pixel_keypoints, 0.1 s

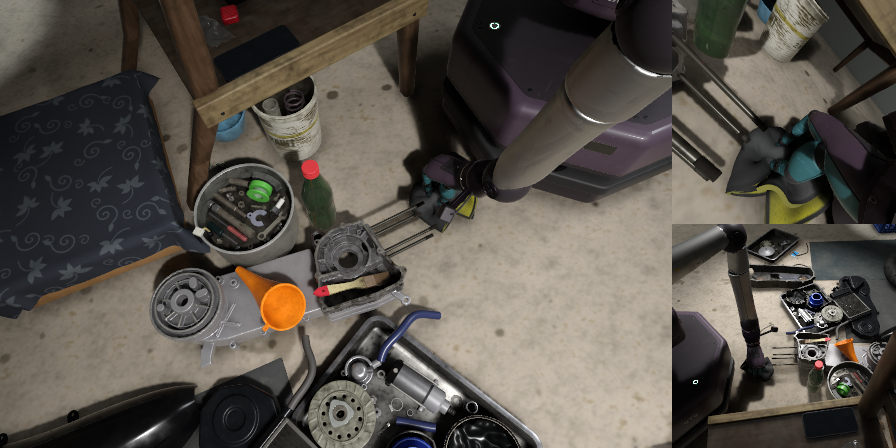R 214 -66 913, 9 37 92, -62 -71 35, 14, tips 17 28 125, 22 56 127, 6 57 128, -12 56 120, -28 49 109. Camera 840, -9 -43 -90

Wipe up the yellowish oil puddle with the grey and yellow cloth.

R620435484614480488607470483t503542482i497475489m499483492r500500500l501500500
